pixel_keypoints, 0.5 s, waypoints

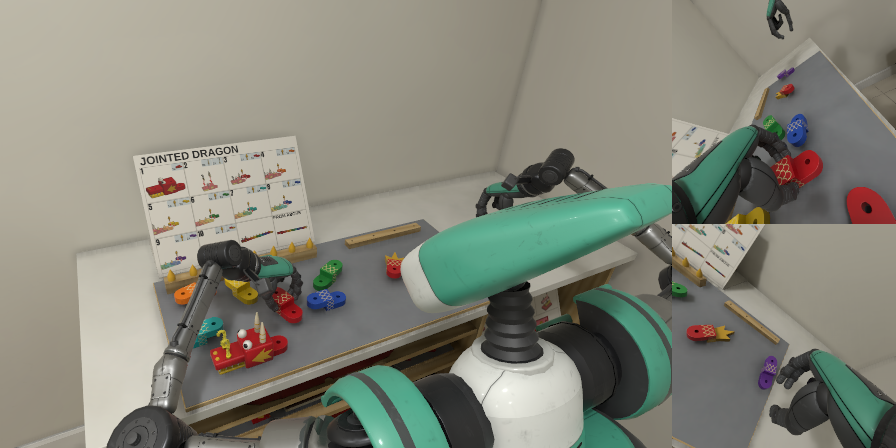R 375 -1 1092, -6 84 53, -45 -50 74, 30, tips 15 24 124, 24 69 126, 7 69 126, -10 41 66, -21 39 60. L -115 166 990, 6 78 62, -71 47 -52, 34, tips 15 -23 124, 24 -71 126, 6 -71 125, -10 -40 61, -21 -40 55. Base. Camera 726, 6 -85 -53

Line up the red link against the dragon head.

R666432500659505503647491498t500500500i500499500m500501500r500500500l500500500 L444554467445623473447601475t501485497i499507499m500506499r500499496l500500498 B500500499
